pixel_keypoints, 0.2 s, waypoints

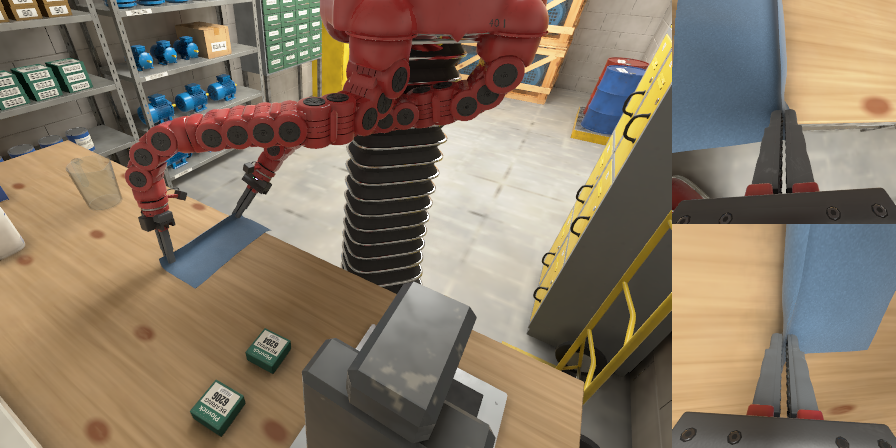R -449 91 949, 5 90 43, 83 20 -51, 4. L -311 -35 1112, -56 81 15, -79 -58 19, 3. Camera 1583, 2 -79 -62

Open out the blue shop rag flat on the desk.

R321489498329546504337551496 L421435501397476502406487499
